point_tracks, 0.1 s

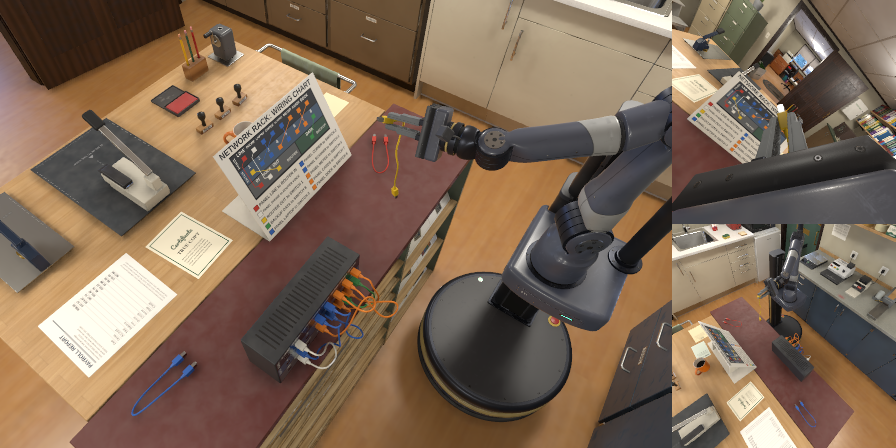R 126 -227 1018, -87 -33 35, 15 -88 -45, 13. Base. Camera 2005, 0 -58 -82
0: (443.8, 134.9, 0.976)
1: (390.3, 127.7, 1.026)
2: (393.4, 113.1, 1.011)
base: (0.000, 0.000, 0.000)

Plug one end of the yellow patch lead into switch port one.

0: (444.4, 134.6, 0.949)
1: (391.0, 121.0, 0.995)
2: (393.8, 112.0, 0.987)
